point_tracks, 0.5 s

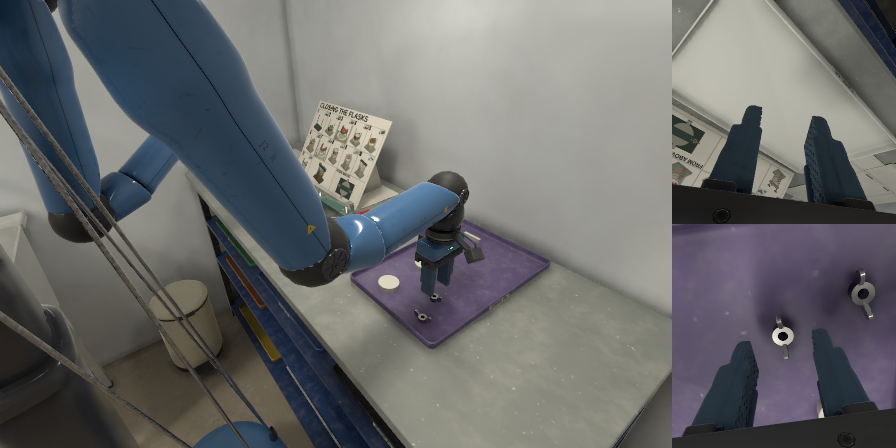R 217 130 778, 5 85 52, -79 35 -50, 43. L -266 -125 983, 25 57 78, -93 -9 36, 35. Base. Camera 580, -6 -85 -52
0: (440.1, 236.6, 0.716)
1: (443.8, 276.4, 0.794)
2: (425.1, 288.9, 0.763)
10: (215.9, 145.2, 0.889)
11: (229.9, 177.1, 0.992)
12: (246.4, 178.1, 0.973)
base: (0.000, 0.000, 0.000)

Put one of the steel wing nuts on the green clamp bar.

0: (438.6, 249.3, 0.734)
1: (440.9, 288.0, 0.809)
2: (425.7, 298.5, 0.783)
10: (216.0, 145.2, 0.889)
11: (230.0, 177.1, 0.992)
12: (246.4, 178.1, 0.973)
